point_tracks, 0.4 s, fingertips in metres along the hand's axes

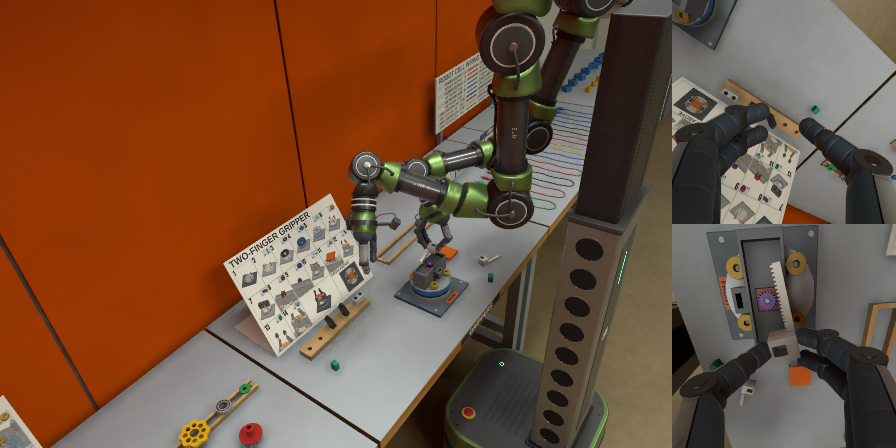R 286 60 1535, 7 82 57, -79 -31 53, 20, tips 0 -19 145, 12 18 146, -12 19 146. L 78 95 1285, 10 82 56, -16 57 -81, 27, tips 0 23 146, 12 -21 147, -12 -22 146. Base. Camera 1883, -10 -82 -56
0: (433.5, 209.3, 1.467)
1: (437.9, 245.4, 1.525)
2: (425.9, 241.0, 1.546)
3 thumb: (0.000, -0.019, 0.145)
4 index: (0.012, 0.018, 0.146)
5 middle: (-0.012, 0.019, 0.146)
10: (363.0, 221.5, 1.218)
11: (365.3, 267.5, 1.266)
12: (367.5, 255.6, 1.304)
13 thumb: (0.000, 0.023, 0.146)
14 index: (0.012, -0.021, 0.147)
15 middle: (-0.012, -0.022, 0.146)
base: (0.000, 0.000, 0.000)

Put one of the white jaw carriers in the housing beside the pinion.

0: (434.8, 211.1, 1.464)
1: (438.3, 246.4, 1.525)
2: (430.8, 243.7, 1.539)
3 thumb: (0.000, -0.014, 0.143)
4 index: (0.012, 0.014, 0.145)
5 middle: (-0.012, 0.015, 0.144)
10: (363.0, 221.5, 1.218)
11: (365.3, 267.6, 1.266)
12: (367.5, 255.5, 1.304)
13 thumb: (0.000, 0.022, 0.146)
14 index: (0.012, -0.021, 0.146)
